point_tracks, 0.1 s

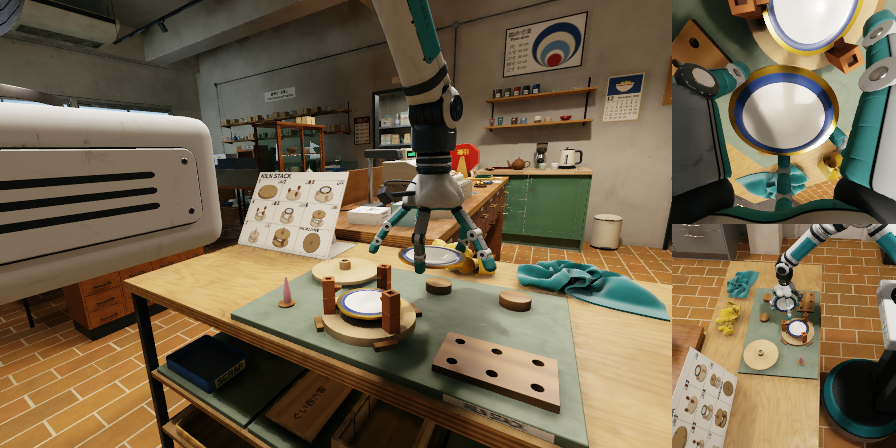R 178 56 574, 5 97 22, 54 -21 81, 114, tips 0 -67 146, 103 -33 137, 38 52 146, -37 51 147, -101 -33 138. Base. Camera 325, -4 -97 -22
0: (432.1, 188.4, 0.548)
1: (419.2, 264.6, 0.520)
2: (440.4, 243.6, 0.629)
3: (0.000, -0.067, 0.146)
4: (0.103, -0.033, 0.137)
5: (0.038, 0.052, 0.146)
6: (-0.037, 0.051, 0.147)
7: (-0.101, -0.033, 0.138)
base: (0.000, 0.000, 0.000)

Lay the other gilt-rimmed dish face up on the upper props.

0: (413.3, 189.2, 0.547)
1: (400.7, 264.0, 0.525)
2: (422.6, 245.4, 0.622)
3: (0.000, -0.056, 0.147)
4: (0.102, -0.033, 0.137)
5: (0.034, 0.045, 0.146)
6: (-0.032, 0.044, 0.146)
7: (-0.101, -0.033, 0.139)
